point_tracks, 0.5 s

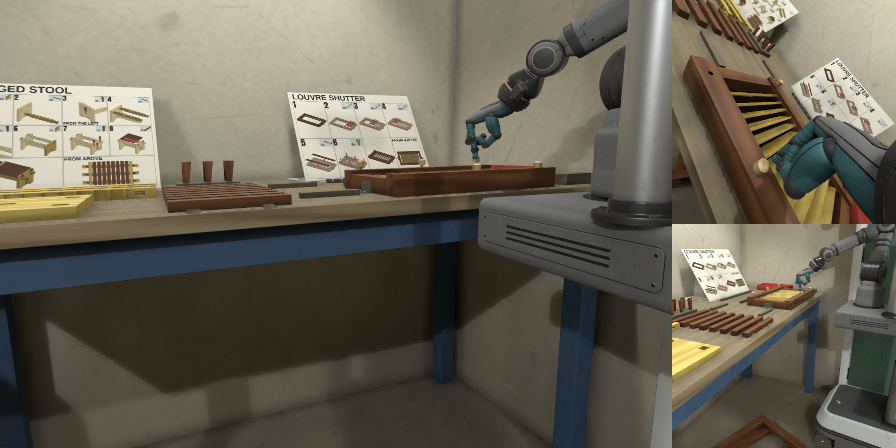R 296 -146 927, -6 97 25, -70 -22 68, 0, tips 18 37 68, 14 42 105, 5 37 62. Base. Camera 893, -2 -99 -17
0: (484.7, 93.7, 0.897)
1: (480.6, 153.7, 0.920)
2: (471.9, 152.6, 0.934)
3: (0.018, 0.037, 0.068)
4: (0.014, 0.042, 0.105)
5: (0.005, 0.037, 0.062)
base: (0.000, 0.000, 0.000)

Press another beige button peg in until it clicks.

0: (484.1, 92.2, 0.972)
1: (479.4, 147.7, 0.998)
2: (471.9, 146.5, 1.012)
3: (0.018, 0.037, 0.067)
4: (0.014, 0.041, 0.105)
5: (0.005, 0.036, 0.063)
base: (0.000, 0.000, 0.001)
